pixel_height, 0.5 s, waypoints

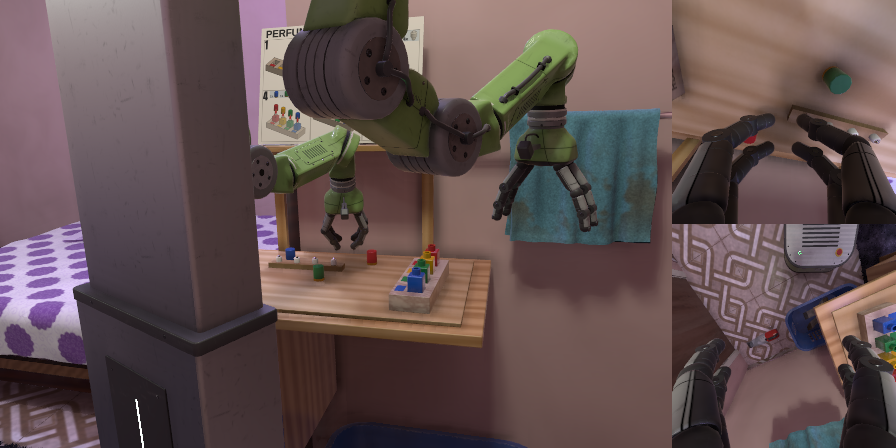R 340 234 927, 1 100 2, -76 0 65, 126, tips 18 -74 147, 18 74 147, -18 74 147, -18 -74 147. L 8 380 1336, 1 96 30, -100 1 2, 23, tips 18 21 146, 18 -18 145, -18 -19 145, -18 17 145. Base. Camera 472, -1 24 97, 100 4 0

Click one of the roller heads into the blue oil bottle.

R542215238500500500500t500500500i500500500m500500500r500500500 L332244067496491500506t500501501i500496501m500497501r500504501 B500500500
